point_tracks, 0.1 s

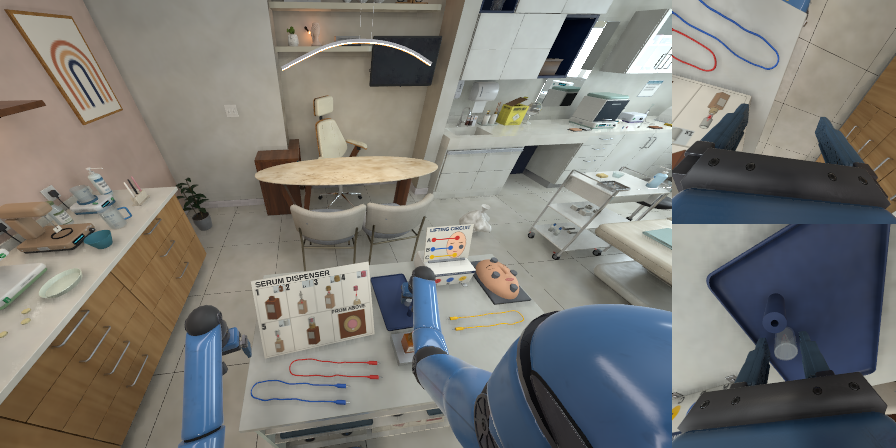R 314 329 965, 2 64 77, -100 -5 7, 43. L -323 411 691, 0 77 63, -95 19 -24, 94. Base. Camera 900, 0 -77 -63
0: (415.0, 287.7, 0.873)
1: (415.3, 299.8, 0.963)
2: (400.5, 298.7, 0.967)
10: (217.2, 338.9, 0.614)
11: (210.2, 362.5, 0.677)
12: (249.5, 350.1, 0.704)
base: (0.000, 0.000, 0.000)

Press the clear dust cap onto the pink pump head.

0: (414.8, 287.8, 0.873)
1: (415.1, 299.9, 0.963)
2: (400.3, 298.7, 0.968)
10: (217.2, 338.9, 0.614)
11: (210.1, 362.6, 0.677)
12: (249.4, 350.1, 0.704)
